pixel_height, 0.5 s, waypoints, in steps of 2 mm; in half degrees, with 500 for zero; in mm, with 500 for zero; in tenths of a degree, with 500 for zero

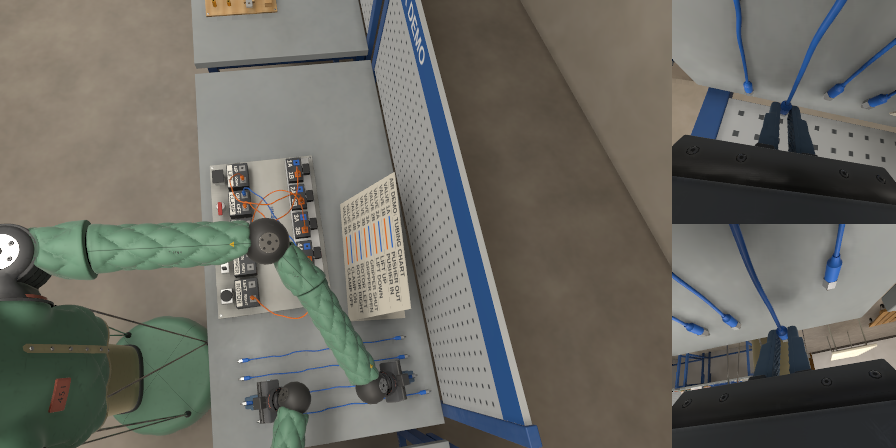R -178 1394 -105, -67 74 -10, 15 0 -99, 11. L 312 1393 -32, 68 73 11, -16 0 99, 11. Base. Camera 2295, 6 95 32, 100 -6 0

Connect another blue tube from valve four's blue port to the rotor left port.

R239370507510491449489 L385338513485475551489 B500500500
